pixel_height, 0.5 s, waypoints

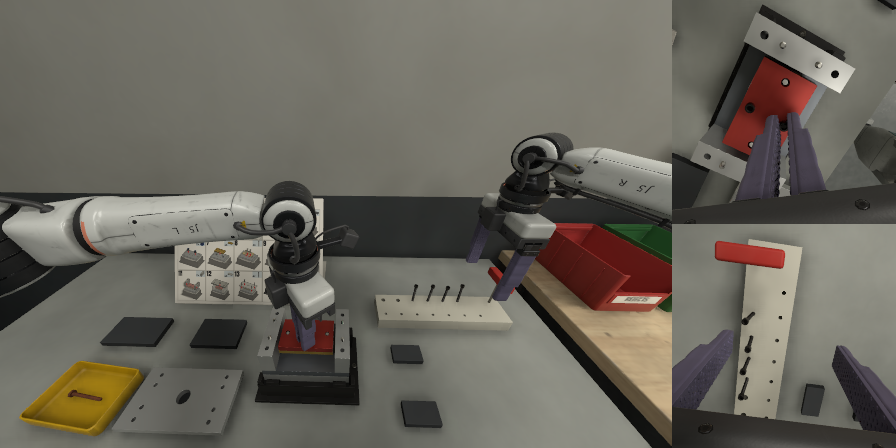R 327 347 364, 0 100 0, -3 0 -100, 102. L -56 387 243, 0 100 -1, 57 -1 -82, 9. Base. Camera 526, 0 51 86, 100 0 0

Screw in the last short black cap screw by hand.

R484274179500500500500 L304337139501521500515
